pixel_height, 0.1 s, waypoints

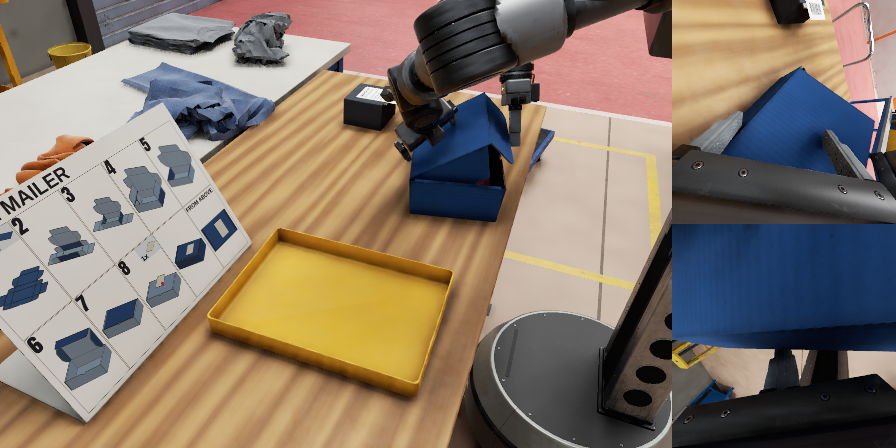R 372 511 971, 5 90 -44, 22 42 88, 0. L 199 523 1006, 26 69 67, 77 -57 28, 110. Base. Camera 635, 0 60 80, 100 0 0

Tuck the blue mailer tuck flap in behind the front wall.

R502137125504501519500 L430140106499500499500 B500500500
